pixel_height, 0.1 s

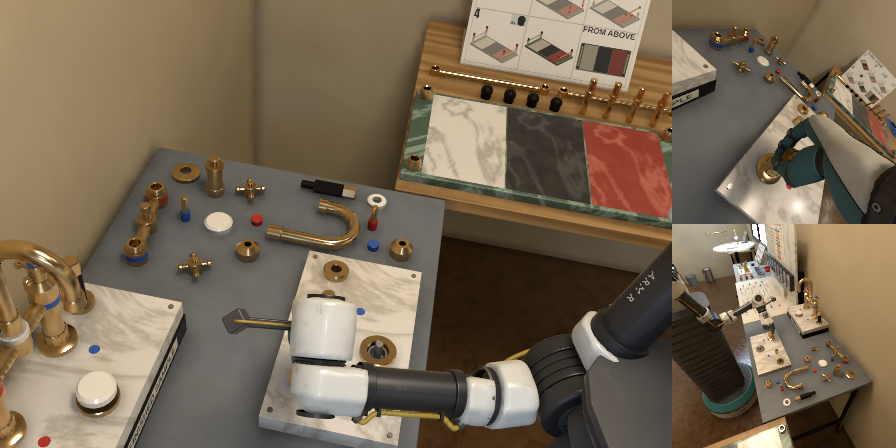R 22 840 619, -3 100 1, 2 -1 100, 4, tips 22 40 122, 22 51 123, 9 66 127, -10 43 56, -22 42 51. Base. Camera 938, 6 69 73, 100 -8 0

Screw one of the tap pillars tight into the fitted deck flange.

R310353096499516497496t496518492i499493498m496480492r500499500l501500501 B500500500
